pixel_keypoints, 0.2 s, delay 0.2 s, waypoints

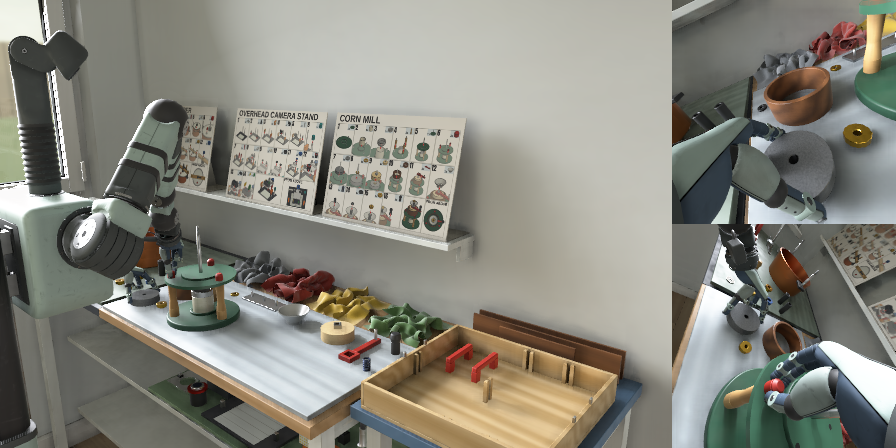R -444 130 1534, 1 97 25, -12 -24 96, 11, tips 12 27 104, 20 50 105, 5 51 105, -8 37 47. L -575 212 1710, 40 92 0, -51 22 -83, 81, tips 13 11 103, 20 -89 104, 6 -89 105, -8 -34 55. Base. Camera 657, -1 -97 -25

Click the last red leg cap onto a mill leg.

R331509500335575504336571497t501515495i499493498m500492496r500499500 L292549500295613500321596500t500498501i500497498m500500500r500500500 B500500500
